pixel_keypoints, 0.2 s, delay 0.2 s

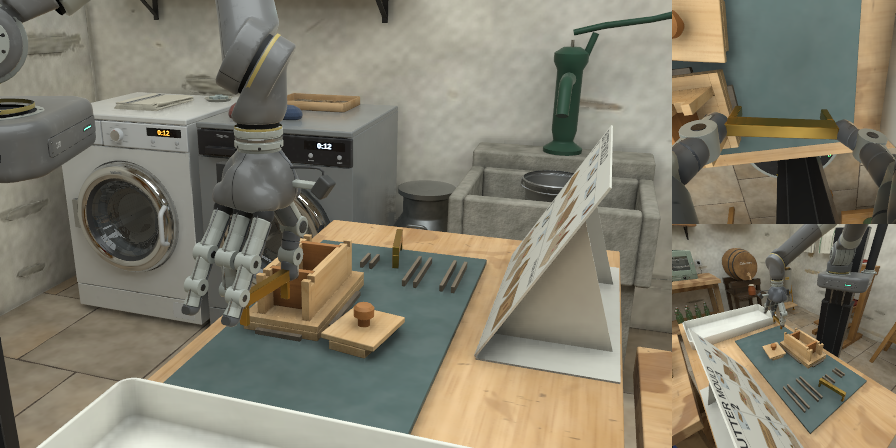R -95 74 932, 0 95 30, -50 26 -82, 93, tips 0 -61 176, 30 108 170, 0 55 178, -30 108 170. Base. Camera 502, -1 -95 -32

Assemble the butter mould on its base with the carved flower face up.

R431413525437525524432563526t500522498i500497502m500466495r500492505 B500500500
